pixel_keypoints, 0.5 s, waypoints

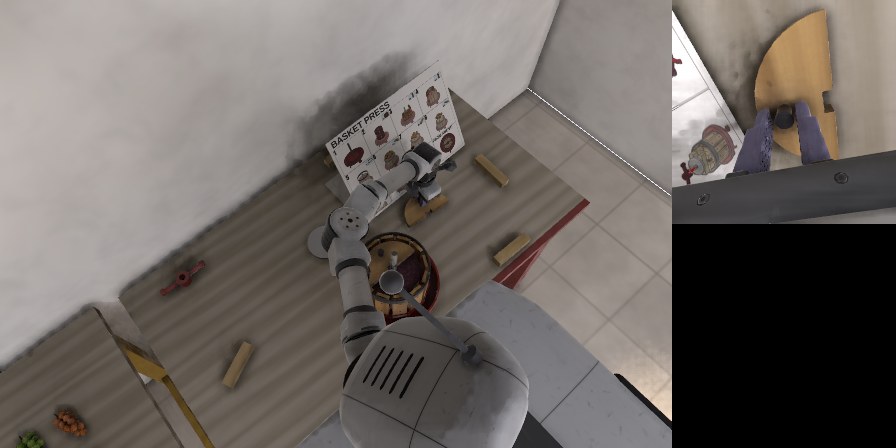R 248 -75 1568, 7 43 90, 55 73 -40, 23. Base. Camera 2147, -8 -44 -90

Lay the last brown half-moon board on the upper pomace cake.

R586427492581454489585462495 B499500500
